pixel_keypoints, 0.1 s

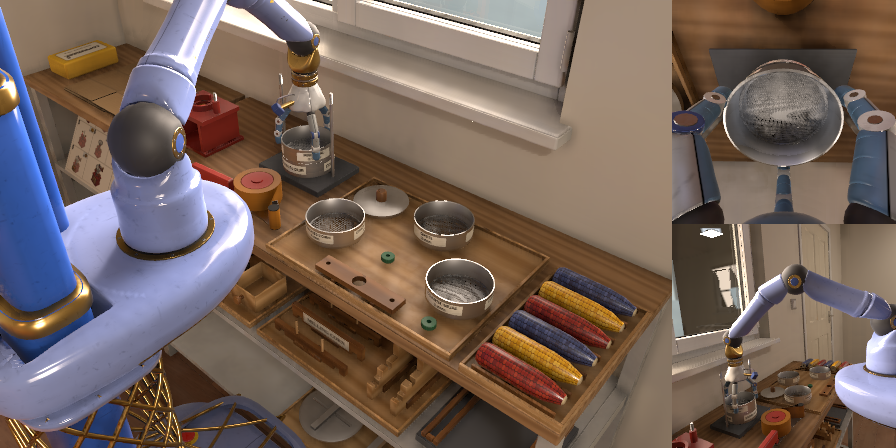R -68 -201 1567, 2 80 59, -31 -56 77, 122, tips 0 -70 147, 60 34 148, -59 34 149. Base. Camera 1591, -2 -81 -59

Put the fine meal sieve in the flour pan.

R469301498479393496463350500t500499500i502501500m498501500 B500500500
